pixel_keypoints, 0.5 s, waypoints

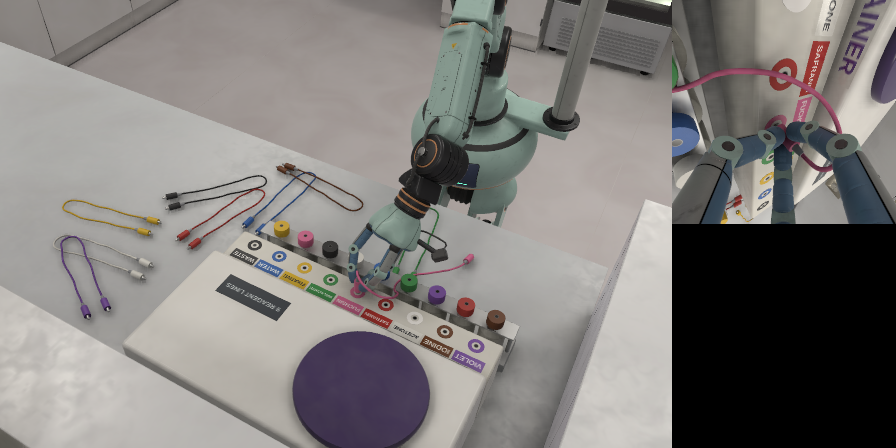R 48 100 1161, -50 82 26, -65 -16 -75, 7, tips 0 -8 147, 12 4 148, -12 6 148. Base. Camera 1027, 1 -71 -70

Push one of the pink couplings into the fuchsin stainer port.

R561503503529586501522584505t500501499i488497495m510496495 B499500500
